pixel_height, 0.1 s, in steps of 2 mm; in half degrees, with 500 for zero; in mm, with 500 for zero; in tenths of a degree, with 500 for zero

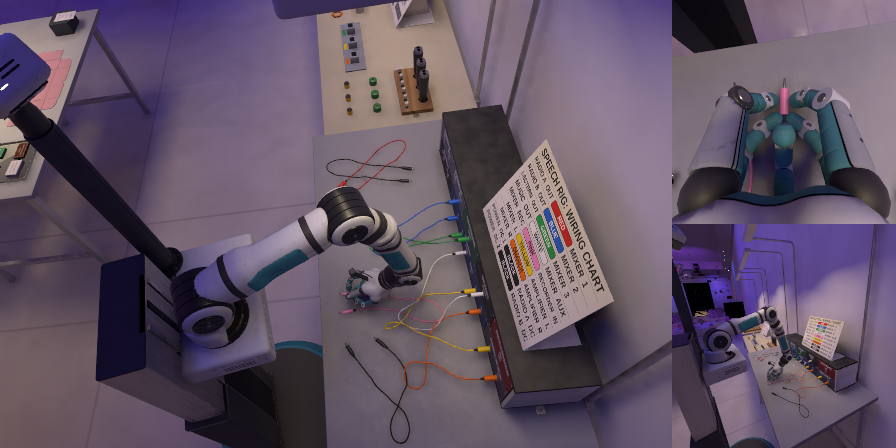R -114 1362 596, -67 74 7, 66 54 52, 21, tips 0 -24 147, 23 -8 147, 5 9 144, 12 -17 93, -9 -2 144. Base. Camera 2225, -11 84 53, 99 13 0

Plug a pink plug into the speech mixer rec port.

R354293432500500500499t500500500i500500500m495500499r500500500l500504499
